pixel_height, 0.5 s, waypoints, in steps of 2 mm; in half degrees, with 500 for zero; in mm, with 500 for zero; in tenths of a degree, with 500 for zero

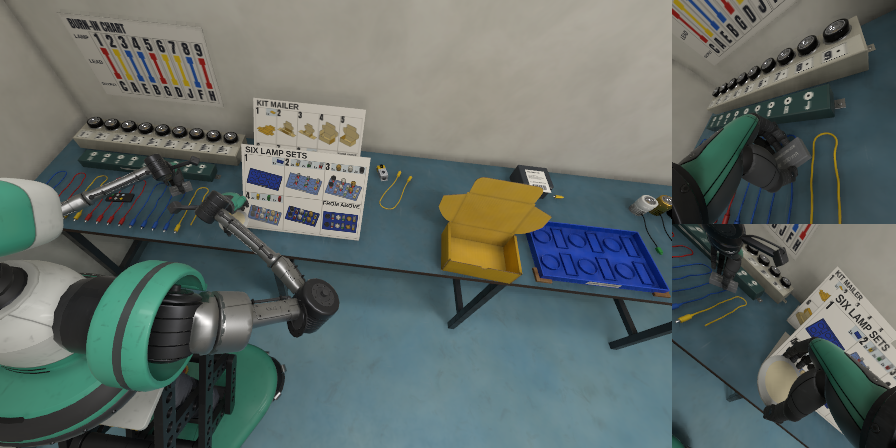R -284 782 556, 0 100 0, -3 0 100, 81, tips 16 1 125, 20 97 126, 4 97 125, -12 92 121, -28 93 108. L -529 875 768, 1 100 0, 43 0 -91, 31, tips 15 -23 124, 21 -69 126, 4 -69 125, -12 -68 122, -28 -65 109. Base. Camera 1746, 4 82 58, 100 -5 0

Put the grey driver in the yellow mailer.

R231219482500500500485t500519500i500490501m500492500r500499500l500500500 L168187460501516501485t499480495i500512497m500505498r500503499l500500500 B500500500
